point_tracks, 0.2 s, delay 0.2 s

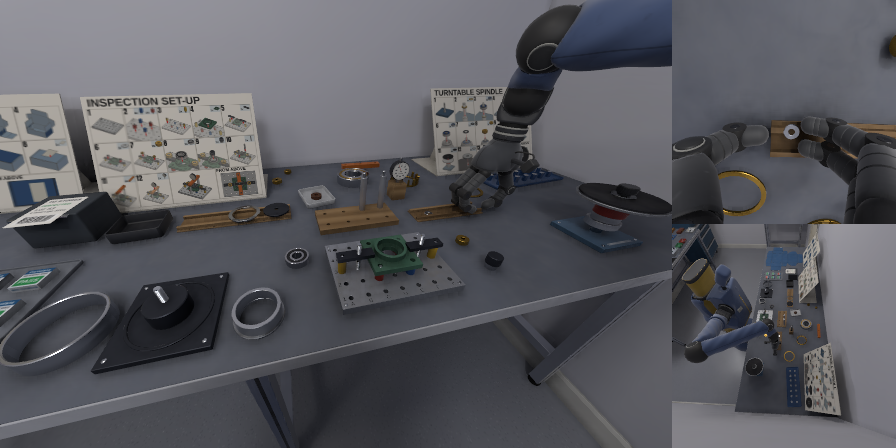R 373 -42 599, -5 83 55, -97 8 -21, 36, tips 0 -30 159, 15 29 160, -15 28 160. Base. Head -3 34. Camera 316, 0 -83 -56
0: (494.4, 163.4, 0.533)
1: (483.4, 206.6, 0.605)
2: (465.7, 208.0, 0.593)
3: (0.000, -0.030, 0.159)
4: (0.015, 0.029, 0.160)
5: (-0.015, 0.028, 0.160)
base: (0.000, 0.000, 0.000)
head: (-0.053, 0.594)

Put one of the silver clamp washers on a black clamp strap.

0: (493.9, 165.4, 0.535)
1: (483.1, 208.2, 0.607)
2: (465.3, 209.7, 0.596)
3: (0.000, -0.030, 0.158)
5: (-0.015, 0.029, 0.160)
